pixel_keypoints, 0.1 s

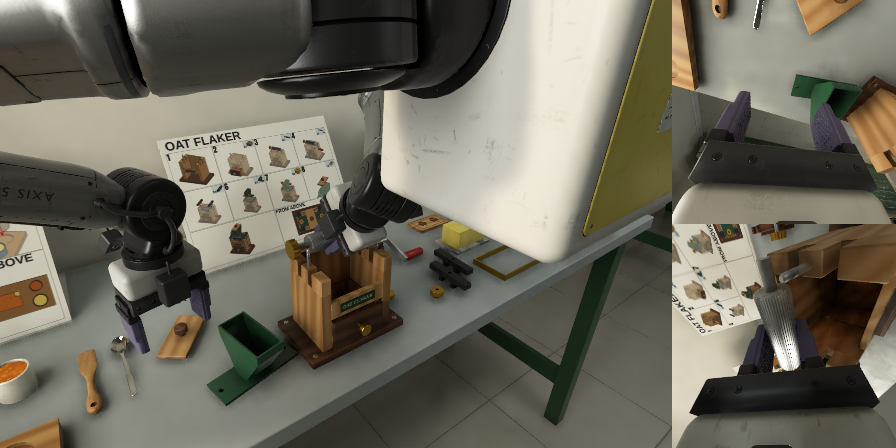R -5 19 665, -39 37 84, 40 89 -20, 30. L -220 131 546, 1 89 45, 69 -33 64, 75. Base. Camera 1349, -1 -89 -45

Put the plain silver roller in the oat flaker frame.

R531472499494509494499525504 L316528500 B500500500
